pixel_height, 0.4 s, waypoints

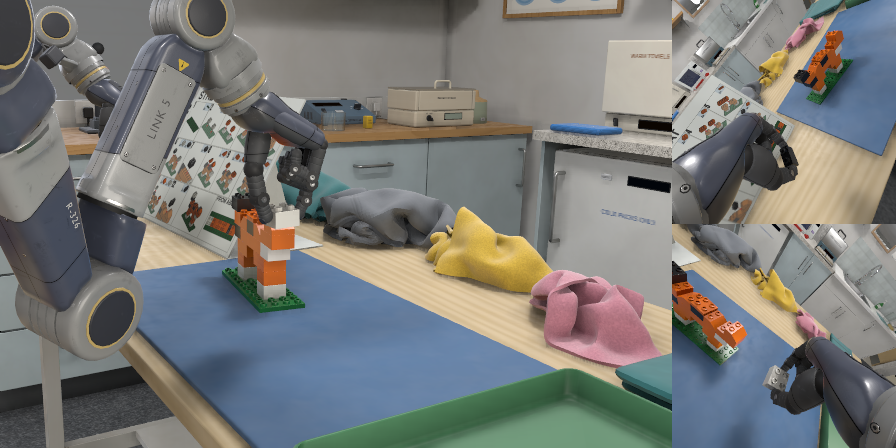R -56 172 851, 0 100 0, 84 0 55, 16, tips 15 25 125, 16 67 125, 6 45 63, -10 43 56, -22 42 51. L -329 178 1220, 1 100 0, -100 1 -1, 16, tips 15 -25 125, 15 -67 125, 7 -45 62, -10 -43 56, -22 -42 51. Base. Camera 338, 0 22 98, 100 -2 0

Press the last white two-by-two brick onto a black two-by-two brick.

R260181174501512499484t501510498i501491498m500500500r500500500l501500500 L130163161500500500485t501490498i501509498m500500500r500500500l500500500 B500500500
